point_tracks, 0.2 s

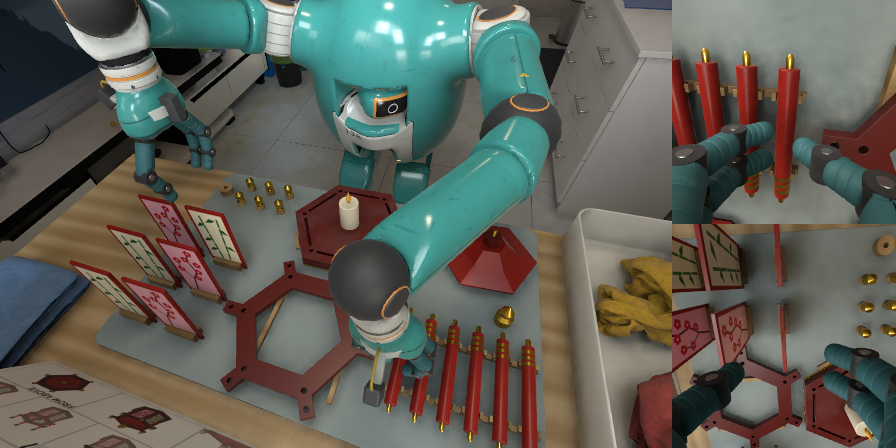R -227 -73 518, 6 66 74, 33 -72 61, 60, tips 0 -39 145, 12 38 147, -12 38 147. L 86 190 486, 24 60 76, -92 -10 37, 14, tips 0 15 144, 12 -16 145, -12 -16 145. Base. Camera 1340, -7 -67 -74
0: (147.3, 100.8, 0.428)
1: (168.0, 192.3, 0.493)
2: (200.0, 158.8, 0.542)
3: (0.000, -0.039, 0.145)
4: (0.012, 0.038, 0.147)
5: (-0.012, 0.038, 0.147)
10: (384.4, 325.5, 0.394)
11: (384.0, 354.0, 0.492)
12: (407.7, 359.9, 0.479)
13: (0.000, 0.015, 0.144)
14: (0.012, -0.016, 0.145)
15: (-0.012, -0.016, 0.145)
base: (0.000, 0.000, 0.000)

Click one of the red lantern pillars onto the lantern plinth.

0: (147.3, 100.8, 0.428)
1: (168.0, 192.4, 0.493)
2: (200.1, 158.7, 0.542)
10: (372.9, 328.2, 0.405)
11: (379.7, 357.2, 0.501)
12: (407.7, 363.3, 0.483)
13: (0.000, 0.020, 0.145)
14: (0.012, -0.018, 0.146)
15: (-0.012, -0.018, 0.146)
